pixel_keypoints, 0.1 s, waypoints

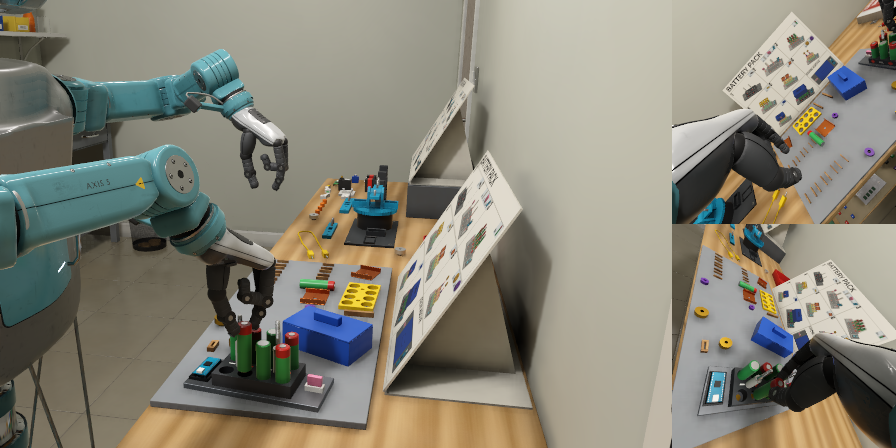R -115 124 754, 0 96 28, 79 -17 59, 5, tips 15 33 124, 16 61 125, 7 45 63. L -132 -78 1122, -2 96 28, -96 -10 27, 15, tips 15 -26 124, 15 -68 125, 6 -43 74. Camera 442, 2 -96 -28

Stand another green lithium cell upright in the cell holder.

R404522504401660506416653502t501513496i502489496m500500500 L428340499419435501438438499t500500500i500500500m500500500
